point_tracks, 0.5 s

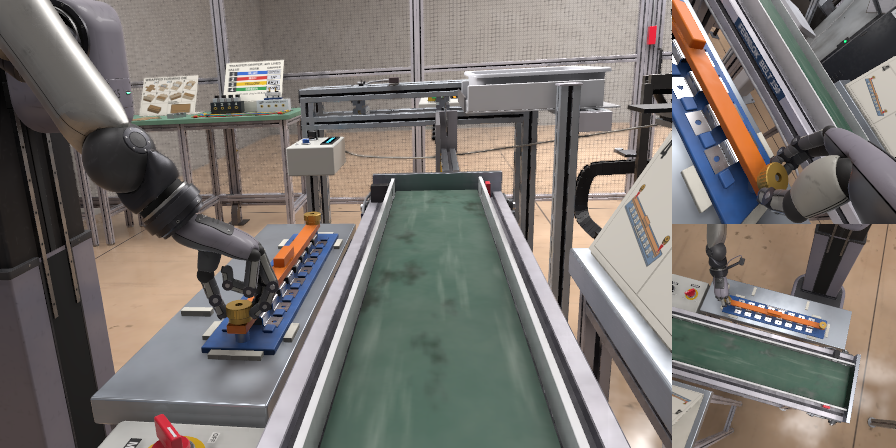R -107 92 638, 6 96 26, 99 -9 9, 21, tips 13 22 105, 20 56 106, 5 56 105, -8 34 49. Base. Camera 1138, -5 -96 -26
0: (225.8, 200.1, 0.606)
1: (218.9, 308.0, 0.636)
2: (256.8, 304.2, 0.640)
3: (0.013, 0.022, 0.105)
4: (0.020, 0.056, 0.106)
5: (0.005, 0.056, 0.105)
6: (-0.008, 0.034, 0.049)
base: (0.000, 0.000, 0.000)

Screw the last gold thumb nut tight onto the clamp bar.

0: (225.6, 200.4, 0.606)
1: (231.2, 302.6, 0.648)
2: (241.5, 310.2, 0.627)
3: (0.016, 0.051, 0.092)
4: (0.017, 0.040, 0.100)
5: (0.004, 0.044, 0.100)
6: (-0.008, 0.036, 0.047)
